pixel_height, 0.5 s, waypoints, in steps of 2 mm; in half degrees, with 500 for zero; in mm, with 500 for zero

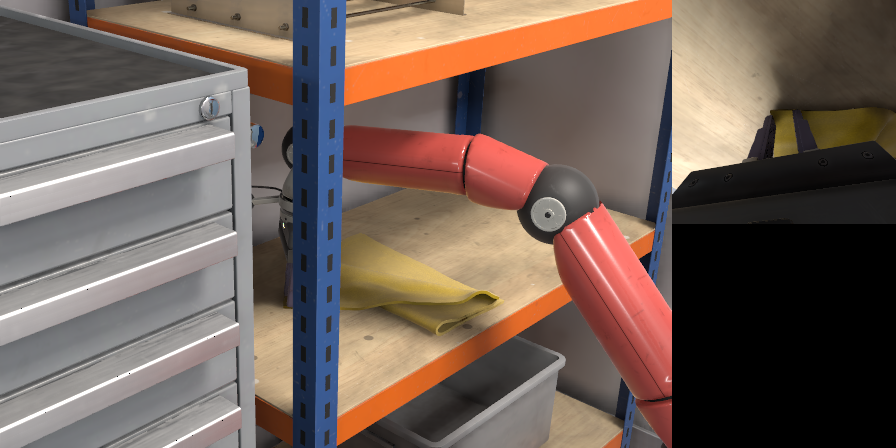R -52 632 1254, -10 99 -2, -17 0 99, 25. Camera 1173, 1 38 92, 100 -2 0

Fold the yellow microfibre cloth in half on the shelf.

R291292269500500500482
